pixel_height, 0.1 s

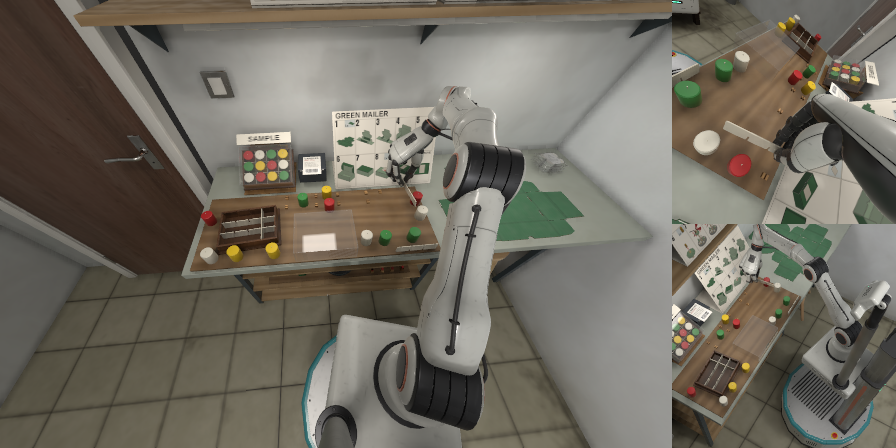R 261 601 655, 15 99 3, -98 15 -14, 0, tips 21 57 177, 34 74 178, 9 77 178, -14 59 82, -31 59 74. Camera 698, 0 81 59, 100 0 0

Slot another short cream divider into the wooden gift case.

R394174128500499502501t502512495i498493497m500495498r499502499l500500499
